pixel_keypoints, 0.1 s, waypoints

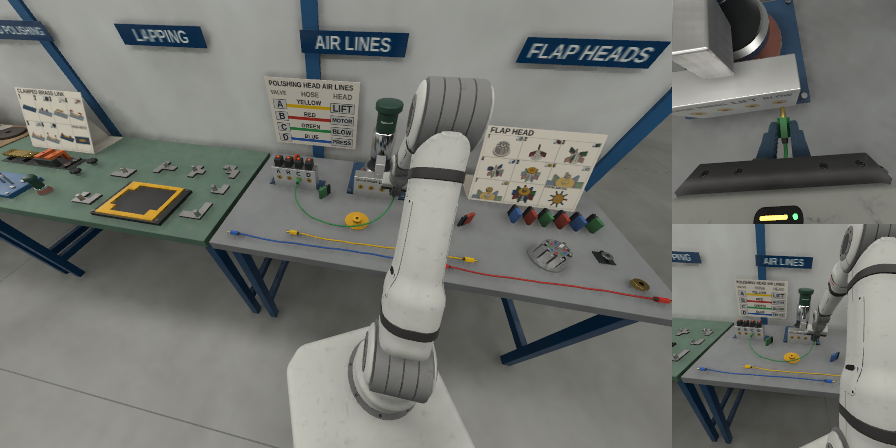R 236 -127 901, 12 25 96, 97 18 -17, 16. Base. Head -15 48. Camera 665, 0 -67 -74

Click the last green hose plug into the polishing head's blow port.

R560438519554456515559457519 B499500500
